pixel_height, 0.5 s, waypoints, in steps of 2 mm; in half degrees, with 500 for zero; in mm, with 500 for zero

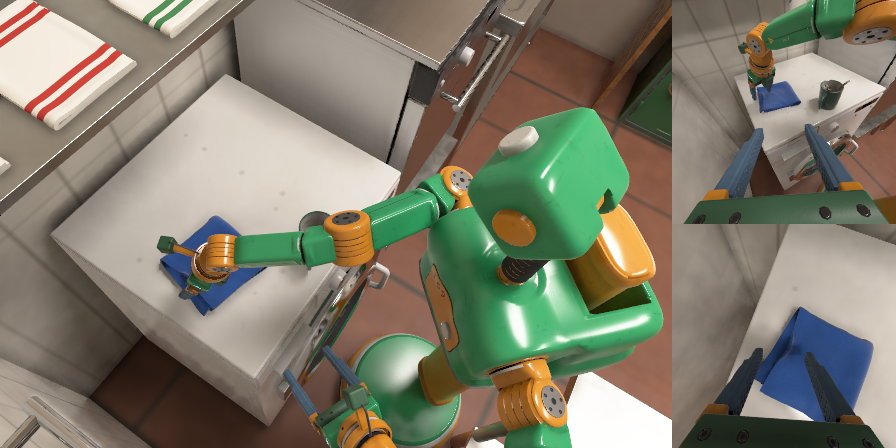R -211 927 369, -39 91 16, 34 -3 94, 61. L 22 782 171, -46 53 72, 84 0 54, 60. Camera 1837, 7 88 48, 100 -8 0

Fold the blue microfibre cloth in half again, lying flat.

R200287460499452487504 L309365527
